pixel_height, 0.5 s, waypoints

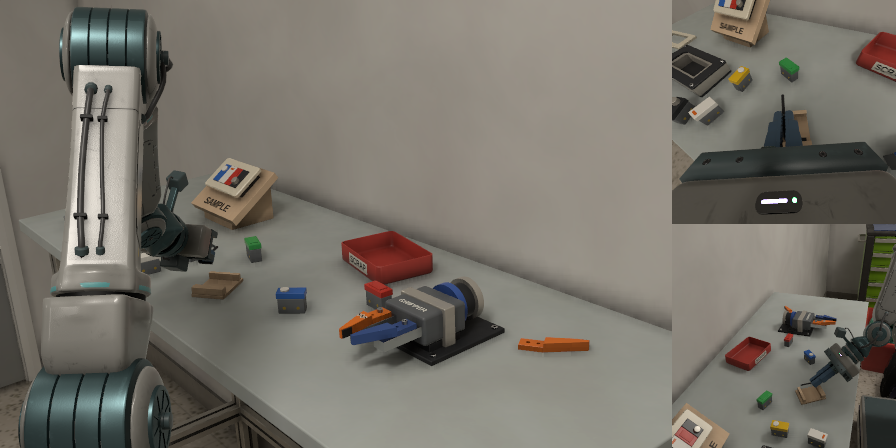R -253 485 1289, 26 57 78, 95 0 -32, 4. Camera 550, -2 33 95, 100 7 0

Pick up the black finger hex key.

R207252070502506505496
